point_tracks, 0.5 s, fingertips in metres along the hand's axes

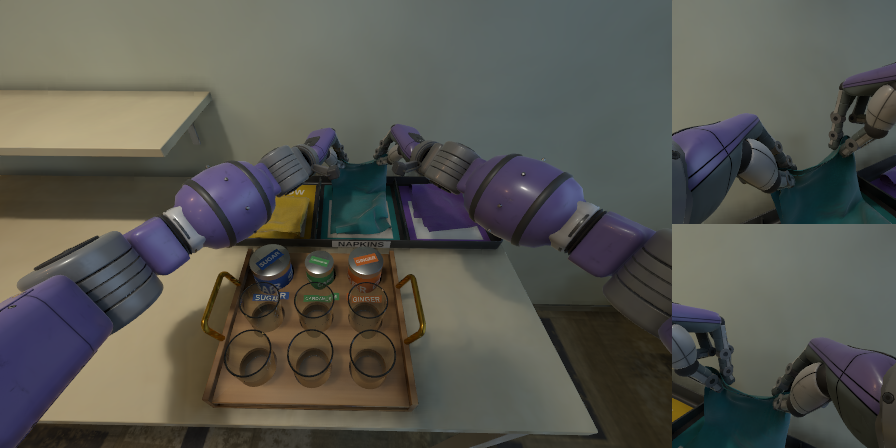R 106 -159 656, -38 19 91, -1 -98 20, 0, tips 14 37 125, 23 50 125, 7 51 126, -10 43 56. L 13 -154 665, 44 20 87, -6 98 -20, 0, tips 14 -36 125, 24 -47 125, 7 -49 126, -10 -43 56. Base. Head 0 46. Camera 1294, 0 -70 -72
0: (411.7, 130.8, 0.548)
1: (380.0, 159.9, 0.654)
2: (379.6, 152.0, 0.658)
3 thumb: (0.014, 0.037, 0.125)
4 index: (0.023, 0.050, 0.125)
5 middle: (0.007, 0.051, 0.126)
6 ring: (-0.010, 0.043, 0.056)
10: (315.3, 134.7, 0.560)
11: (340.3, 162.7, 0.663)
12: (340.8, 154.9, 0.667)
13 thumb: (0.014, -0.036, 0.125)
14 index: (0.024, -0.047, 0.125)
15 middle: (0.007, -0.049, 0.126)
16 ring: (-0.010, -0.043, 0.056)
base: (0.000, 0.000, 0.000)
head: (0.001, 0.799)

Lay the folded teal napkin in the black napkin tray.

0: (413.4, 145.1, 0.539)
1: (381.3, 177.9, 0.640)
2: (380.6, 170.3, 0.647)
3 thumb: (0.017, 0.053, 0.120)
4 index: (0.021, 0.042, 0.123)
5 middle: (0.006, 0.043, 0.122)
10: (314.9, 147.0, 0.554)
11: (340.4, 178.9, 0.650)
12: (340.9, 171.4, 0.657)
13 thumb: (0.017, -0.054, 0.120)
14 index: (0.022, -0.042, 0.122)
15 middle: (0.006, -0.042, 0.123)
16 ring: (-0.010, -0.042, 0.056)
